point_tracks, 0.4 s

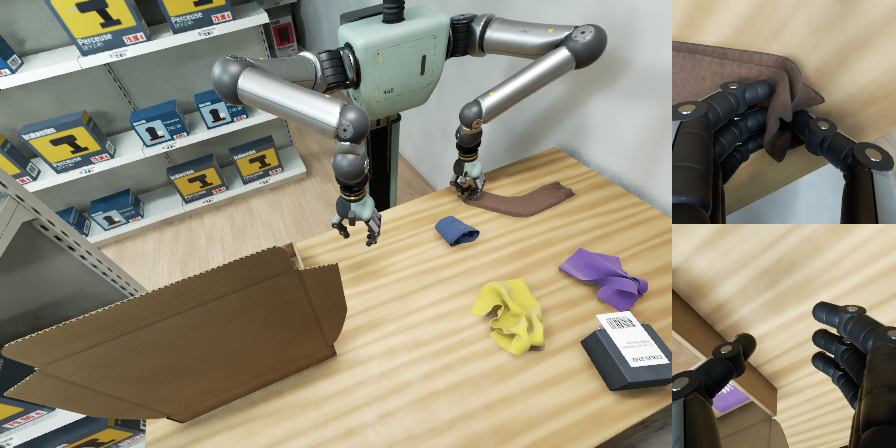R 59 27 799, 12 65 75, 98 4 -20, 45, tips 0 -32 145, 23 31 147, 0 31 147, -23 30 147. L 474 -116 1084, 27 70 66, -83 -19 53, 13, tips 0 14 141, 23 -18 145, 0 -17 145, -23 -17 145. Base. Camera 805, -12 -66 -74
0: (353.6, 201.4, 0.710)
1: (345.0, 232.6, 0.806)
2: (369.2, 233.8, 0.793)
3: (0.000, -0.032, 0.145)
4: (0.023, 0.031, 0.147)
5: (0.000, 0.031, 0.147)
6: (-0.023, 0.030, 0.147)
10: (466.9, 163.3, 1.005)
11: (461.2, 190.3, 1.093)
12: (471.0, 191.5, 1.075)
13: (0.000, 0.014, 0.141)
14: (0.023, -0.018, 0.145)
15: (0.000, -0.017, 0.145)
16: (-0.023, -0.017, 0.145)
base: (0.000, 0.000, 0.000)

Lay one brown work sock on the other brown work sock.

0: (353.8, 201.5, 0.709)
1: (345.1, 232.7, 0.805)
2: (369.3, 233.9, 0.793)
3: (0.000, -0.031, 0.145)
4: (0.023, 0.030, 0.147)
10: (467.5, 164.4, 1.007)
11: (463.5, 191.5, 1.092)
12: (470.9, 192.3, 1.079)
13: (0.000, 0.010, 0.141)
14: (0.023, -0.014, 0.145)
15: (0.000, -0.013, 0.145)
16: (-0.023, -0.013, 0.145)
